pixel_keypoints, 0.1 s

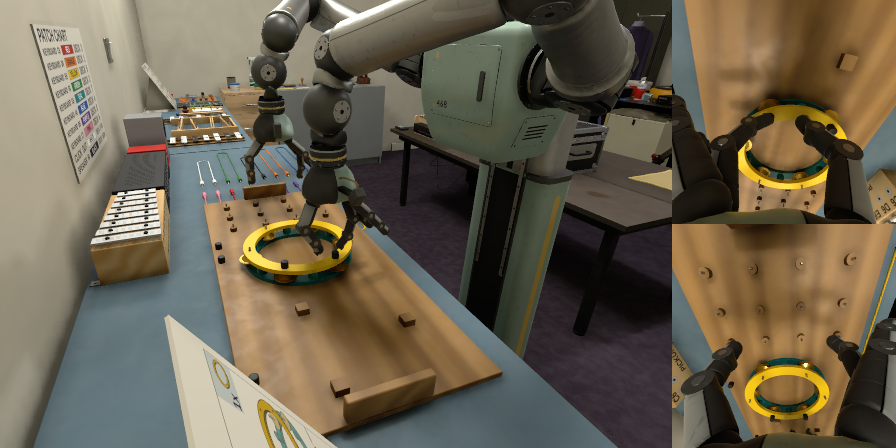R -145 -119 946, 0 90 43, 93 -15 32, 100, tips 0 -60 145, 23 100 131, 0 58 147, -23 103 129. L -11 34 700, 1 90 43, -89 21 -42, 26, tips 0 23 145, 23 -103 129, 0 -21 147, -23 -98 133. Base. Camera 1239, 0 -90 -43

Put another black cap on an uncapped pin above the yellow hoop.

R436351500413430499464421501t500500500i500503497m500500500r500500500 L483443449470547449497535455t500500500i500501501m500500500r500496496 B500500500
